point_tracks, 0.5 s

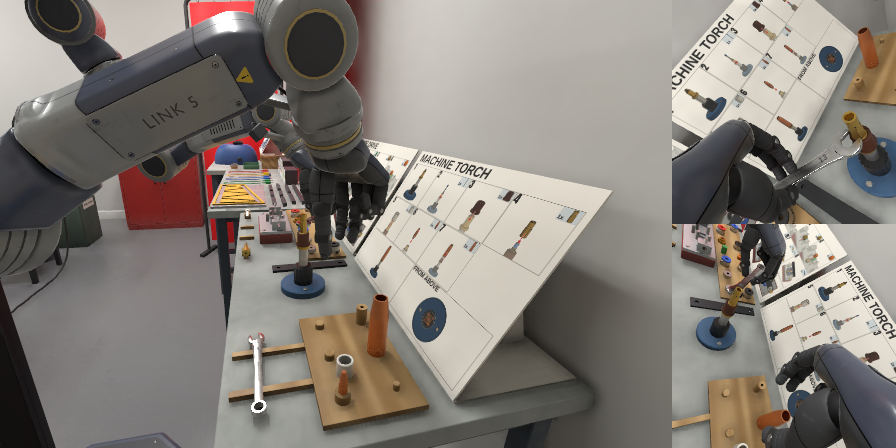R 1 19 406, -4 95 32, 42 -27 87, 47, tips 15 16 125, 24 78 126, 6 78 126, -10 40 66, -22 39 59. L -35 -25 691, 0 95 30, -94 -10 33, 9, tips 14 -35 124, 24 -59 125, 7 -59 126, -11 -43 56, -22 -42 51. Base. Camera 328, 4 -95 -32
0: (340.3, 141.0, 0.368)
1: (324.0, 246.2, 0.377)
2: (345.9, 229.9, 0.435)
3: (0.015, 0.016, 0.125)
4: (0.024, 0.078, 0.126)
5: (0.006, 0.078, 0.126)
6: (-0.010, 0.040, 0.066)
7: (-0.022, 0.039, 0.059)
10: (317.7, 155.3, 0.654)
11: (312.7, 210.7, 0.695)
12: (325.0, 211.9, 0.686)
13: (0.014, -0.035, 0.124)
14: (0.024, -0.059, 0.125)
15: (0.007, -0.059, 0.126)
16: (-0.011, -0.043, 0.056)
17: (-0.022, -0.042, 0.051)
base: (0.000, 0.000, 0.000)

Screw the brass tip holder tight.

0: (340.3, 141.0, 0.368)
1: (324.0, 246.1, 0.377)
2: (345.9, 229.9, 0.435)
7: (-0.021, 0.039, 0.059)
10: (317.6, 155.1, 0.652)
11: (314.5, 210.9, 0.691)
12: (323.0, 211.7, 0.684)
13: (0.015, -0.045, 0.120)
14: (0.023, -0.054, 0.123)
15: (0.006, -0.053, 0.124)
16: (-0.011, -0.043, 0.055)
